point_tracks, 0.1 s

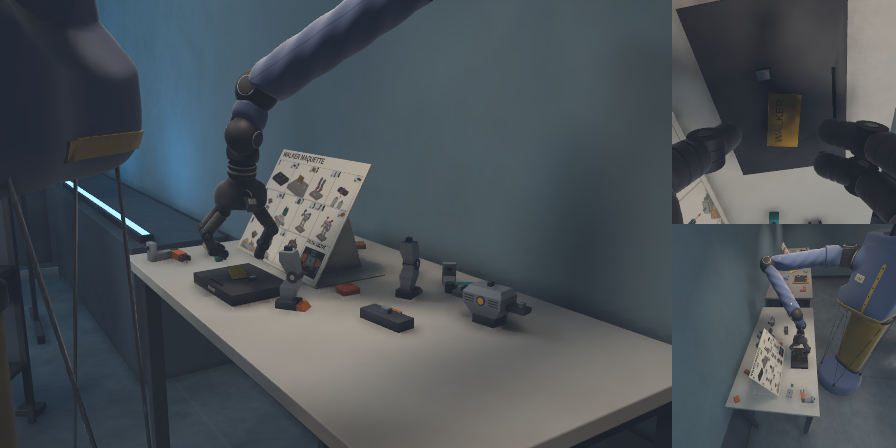R -214 63 1388, -10 92 39, -93 5 -37, 60, tips 0 -48 175, 15 34 162, -15 35 164. Base. Camera 437, 0 -98 -21
0: (239.6, 200.6, 1.341)
1: (255.0, 250.4, 1.402)
2: (218.8, 252.9, 1.373)
3: (0.000, -0.048, 0.175)
4: (0.015, 0.034, 0.162)
5: (-0.015, 0.035, 0.164)
base: (0.000, 0.000, 0.000)

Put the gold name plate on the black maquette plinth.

0: (239.6, 200.6, 1.341)
1: (252.6, 250.6, 1.400)
2: (221.5, 252.8, 1.375)
3: (0.000, -0.036, 0.162)
4: (0.015, 0.034, 0.160)
5: (-0.015, 0.034, 0.161)
base: (0.000, 0.000, 0.001)
